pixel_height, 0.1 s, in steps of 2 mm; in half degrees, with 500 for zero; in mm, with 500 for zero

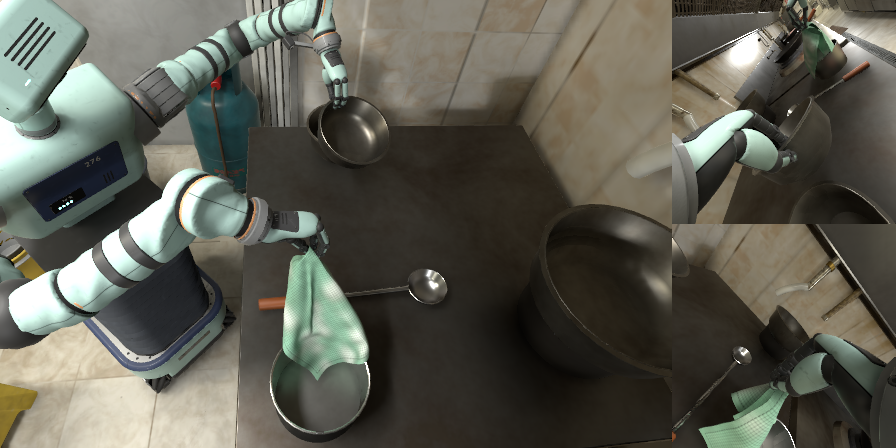R 2 536 340, 29 96 3, 95 -29 11, 0, tips 12 32 105, 18 39 104, 3 43 107. L 43 585 777, 9 98 -17, -50 19 84, 0, tips 13 -35 104, 17 -45 105, 4 -43 106. Camera 1613, 6 81 59, 100 -7 0

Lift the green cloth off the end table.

R309236555502499489500t505536479i497479488m502485492 L331090514503492503500t505471483i498520489m501515490
